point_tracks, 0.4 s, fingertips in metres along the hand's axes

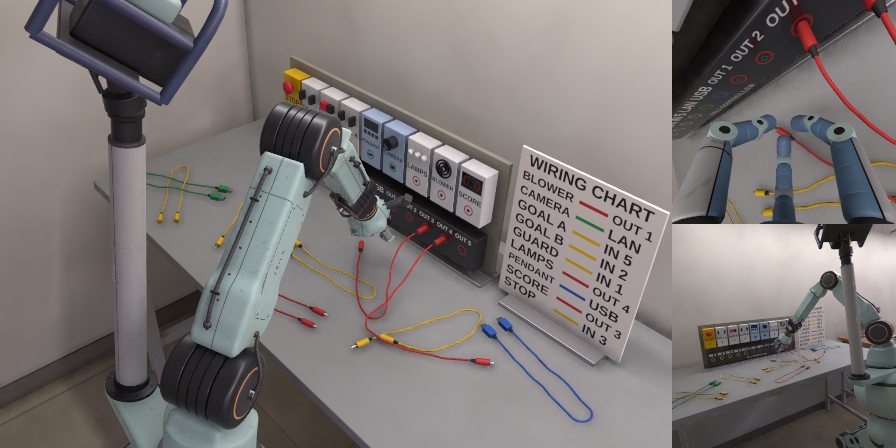R 96 13 1615, 25 30 92, -24 94 -24, 20, tips 0 -19 146, 15 9 146, -15 9 146. Base. Camera 1044, -1 -81 -59
0: (365.9, 212.0, 1.505)
1: (378.5, 220.4, 1.620)
2: (374.6, 236.5, 1.611)
3 thumb: (0.000, -0.019, 0.146)
4 index: (0.015, 0.009, 0.146)
5 middle: (-0.015, 0.009, 0.146)
base: (0.000, 0.000, 0.000)

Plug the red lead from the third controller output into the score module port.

0: (363.3, 221.3, 1.505)
1: (368.4, 221.7, 1.625)
2: (365.8, 239.1, 1.619)
4 index: (0.016, 0.009, 0.146)
5 middle: (-0.016, 0.009, 0.146)
